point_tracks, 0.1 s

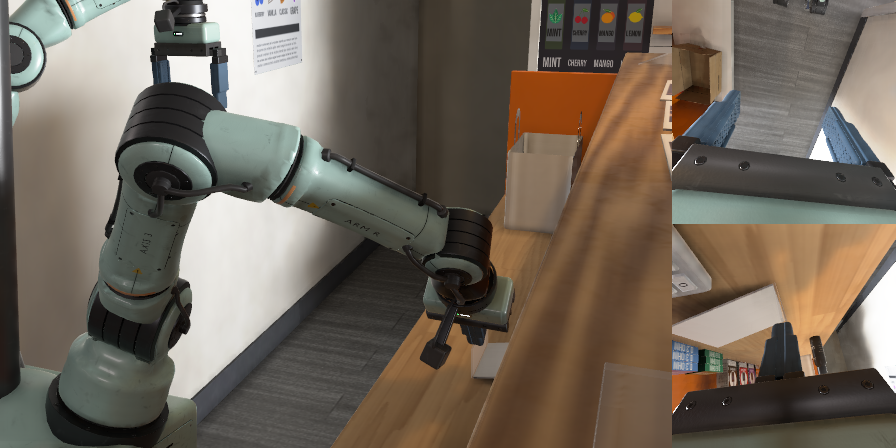R 177 135 983, 24 50 83, -93 -13 35, 0. L -234 -201 1268, 2 95 31, -93 -10 35, 94. Camera 492, -1 -95 -31
0: (466.4, 289.2, 0.883)
1: (483.7, 331.8, 0.979)
2: (468.0, 328.9, 0.986)
10: (185.4, 23.5, 1.231)
11: (161.0, 98.1, 1.288)
12: (221.7, 101.1, 1.248)

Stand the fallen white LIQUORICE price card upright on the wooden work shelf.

0: (454.7, 290.0, 0.890)
1: (472.7, 332.8, 0.986)
2: (456.8, 329.9, 0.993)
10: (186.0, 23.5, 1.231)
11: (161.6, 98.0, 1.288)
12: (222.2, 101.1, 1.248)
